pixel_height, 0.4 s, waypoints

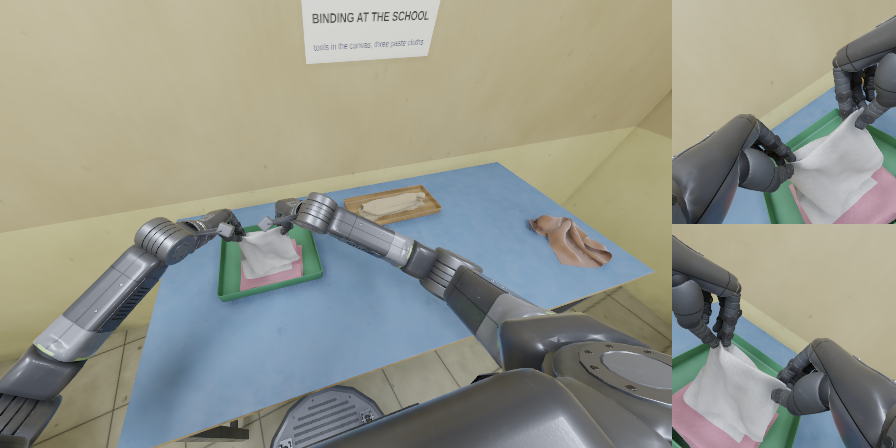R -154 489 447, -30 95 10, -44 -23 87, 0, tips 16 37 125, 21 52 126, 4 49 125, -13 47 122, -28 49 109. L -270 491 420, 20 95 24, 8 23 -97, 0, tips 13 -40 124, 23 -52 126, 5 -56 124, -12 -59 121, -27 -49 109. Base. Camera 673, 0 72 69, 100 0 0

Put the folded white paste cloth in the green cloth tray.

R283234172502500501500t502524491i499485494m500493497r500500500l500501500 L238238185502501501500t504484494i498514494m500500500r500500500l500500500 B500500500
